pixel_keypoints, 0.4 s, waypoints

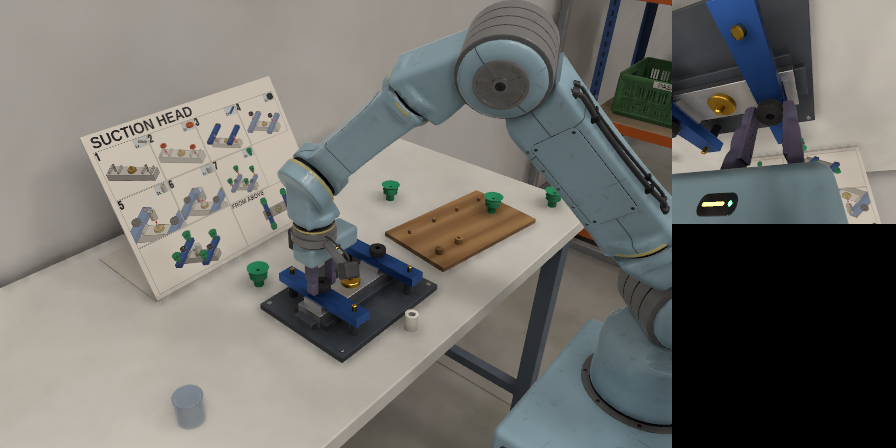R -33 97 974, 0 85 53, -69 38 -62, 28. Base. Camera 1535, 0 -85 -53

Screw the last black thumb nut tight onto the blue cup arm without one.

R475488513489585494465581530 B500500500
